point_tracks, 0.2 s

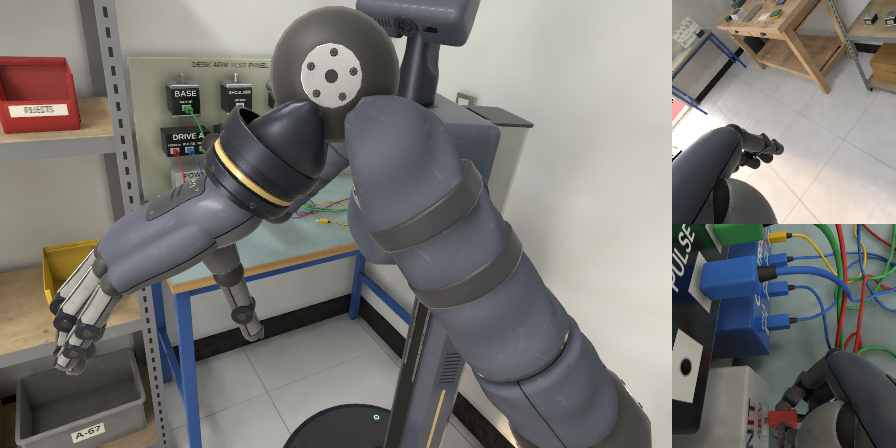R -378 -140 1492, -55 36 76, 83 33 45, 0, tips 10 43 121, 15 63 126, 7 45 62, -10 43 56, -22 42 51. L -124 81 333, -9 88 46, 98 0 19, 96, tips 15 12 123, 21 -106 124, 4 -106 125, -13 -107 122, -28 -104 102. Base. Camera 666, 9 -88 -46
0: (237.7, 165.9, 1.401)
1: (221.5, 180.9, 1.487)
2: (227.1, 183.1, 1.496)
3: (0.010, 0.043, 0.121)
4: (0.015, 0.063, 0.126)
5: (0.007, 0.045, 0.062)
6: (-0.010, 0.043, 0.056)
7: (-0.022, 0.042, 0.051)
10: (157.5, 183.4, 0.277)
11: (250.0, 325.7, 0.344)
12: (89.3, 332.6, 0.322)
13: (0.015, 0.012, 0.123)
14: (0.021, -0.106, 0.124)
15: (0.004, -0.106, 0.125)
16: (-0.013, -0.107, 0.122)
17: (-0.028, -0.104, 0.102)
base: (0.000, 0.000, 0.000)

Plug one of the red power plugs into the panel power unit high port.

0: (236.7, 165.6, 1.409)
1: (220.6, 180.4, 1.495)
2: (226.1, 182.6, 1.504)
3: (0.019, 0.072, 0.104)
4: (0.025, 0.019, 0.101)
5: (0.006, 0.045, 0.062)
6: (-0.010, 0.043, 0.055)
7: (-0.021, 0.041, 0.051)
10: (155.8, 181.1, 0.279)
11: (248.3, 323.2, 0.346)
12: (88.3, 330.1, 0.323)
